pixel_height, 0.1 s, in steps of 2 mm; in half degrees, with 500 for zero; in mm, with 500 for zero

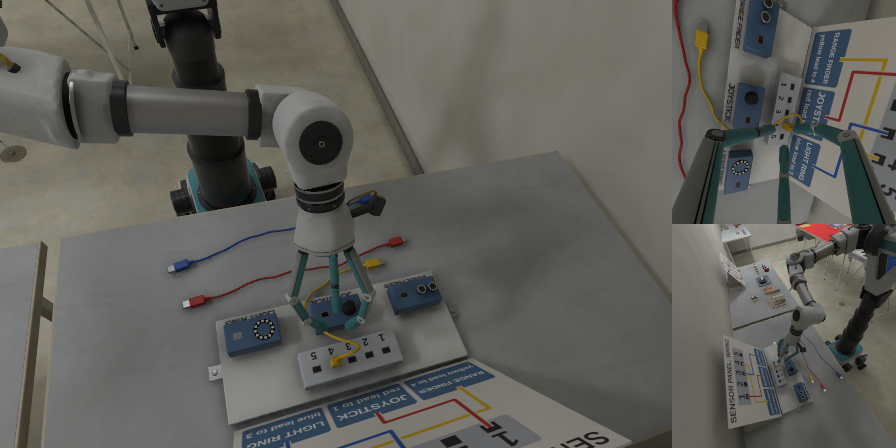R 51 575 194, 17 89 -43, -7 -42 -90, 30, tips 0 -21 199, 19 11 200, -18 11 199. Camera 1503, 7 84 53, 100 -9 0

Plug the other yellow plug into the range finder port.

R336300467518516489499i499500500m500500500
